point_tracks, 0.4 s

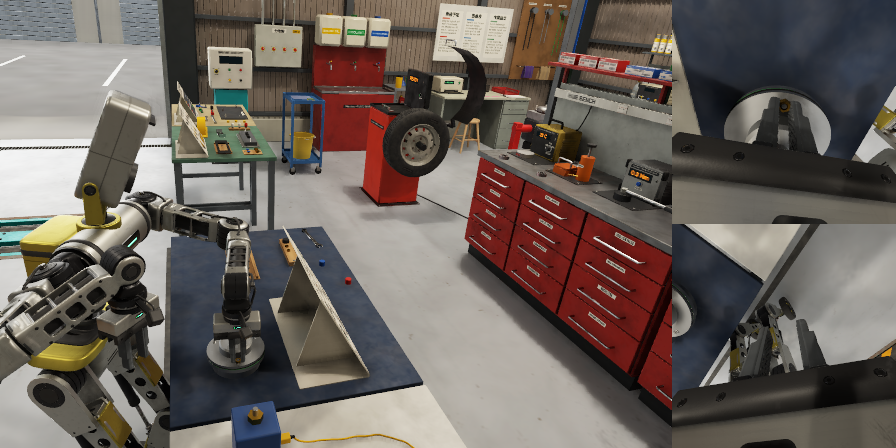R -399 264 950, -6 91 41, -39 35 -85, 29. L -247 335 1205, -6 91 41, -98 3 -21, 12. Base. Camera 886, 6 -91 -41
0: (127.6, 304.9, 0.901)
1: (143.5, 348.4, 0.971)
2: (125.0, 363.1, 0.929)
10: (235.9, 316.1, 1.156)
11: (230.5, 356.2, 1.201)
12: (243.6, 355.1, 1.208)
base: (0.000, 0.000, 0.000)

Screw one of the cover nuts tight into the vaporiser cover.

0: (127.6, 304.9, 0.901)
1: (143.5, 348.4, 0.971)
2: (124.9, 363.1, 0.929)
10: (235.4, 316.5, 1.156)
11: (227.9, 354.1, 1.210)
12: (245.3, 358.0, 1.200)
